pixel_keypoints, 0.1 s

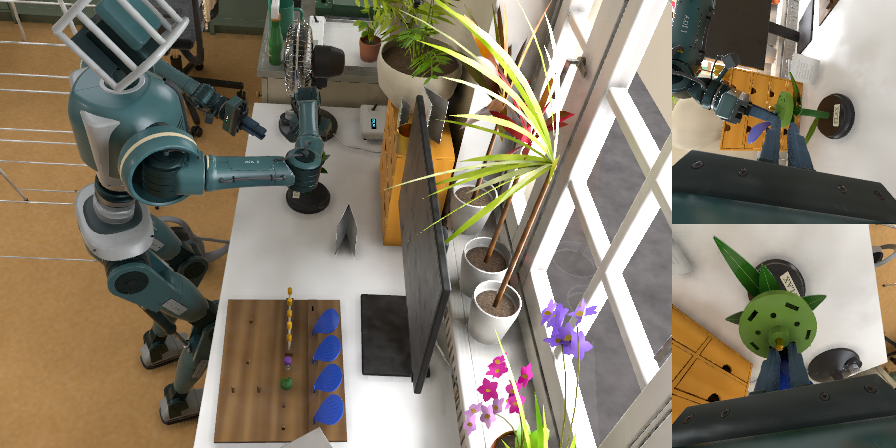R -68 -231 1883, 4 50 86, -93 -30 22, 13. L -222 -269 1883, 83 54 -13, -26 59 77, 11. Base. Camera 2111, 6 -70 -71

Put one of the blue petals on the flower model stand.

R473344500480385501472381500 B500500500
